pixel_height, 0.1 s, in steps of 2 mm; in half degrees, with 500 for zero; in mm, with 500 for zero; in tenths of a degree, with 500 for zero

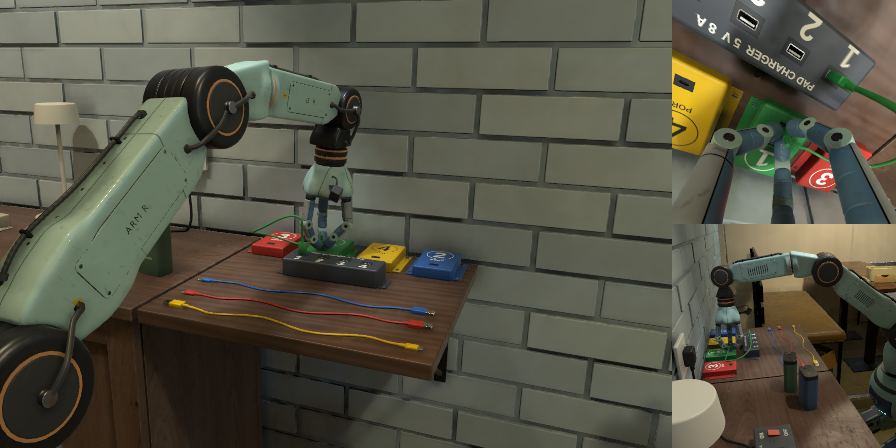R -21 318 1056, -8 100 3, -93 -9 36, 8, tips 0 -10 145, 12 5 146, -12 4 146. Base. Camera 1159, 0 26 97, 100 -1 0

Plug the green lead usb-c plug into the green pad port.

R322239421499501499501t500500500i501501500m499501500 B500500500
